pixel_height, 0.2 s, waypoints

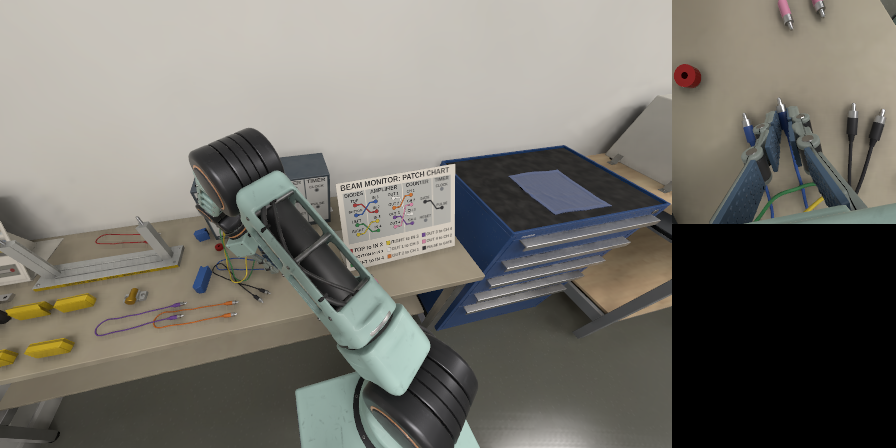R -208 672 456, 36 93 -2, -5 0 -100, 10. Base. Head -14 46. Camera 707, 0 72 70, 100 0 0

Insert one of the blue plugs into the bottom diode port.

R279259068500500500490 B500500500 E500500
